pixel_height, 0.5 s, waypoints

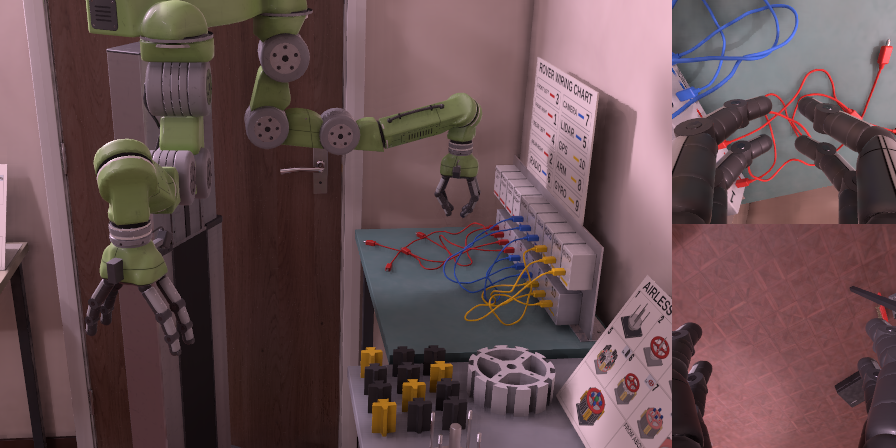R -290 621 1133, 0 100 0, 92 0 -38, 126, tips 18 -74 147, 18 74 147, -18 74 147, -18 -74 147. L 313 749 2018, 1 100 0, -97 1 25, 20, tips 19 18 147, 18 -18 146, -18 -18 147, -18 18 147. Base. Camera 918, 0 37 93, 100 -1 0

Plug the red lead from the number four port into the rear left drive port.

R138331297t500500500i500500500m500500500r500500500 L430215123500434501501t500500500i500500500m500500500r500500500 B500500500
